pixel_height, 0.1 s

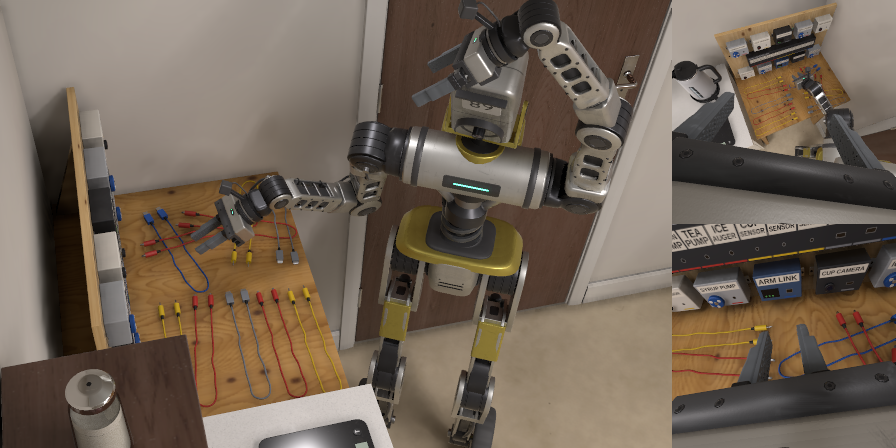R -238 1506 1404, -81 53 -26, -35 -6 94, 30. L 196 911 1232, -73 67 14, 29 12 95, 110. Base. Camera 1646, 3 71 70, 100 -5 0

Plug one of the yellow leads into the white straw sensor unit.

R187255129501527487489 L428080735 B500500500
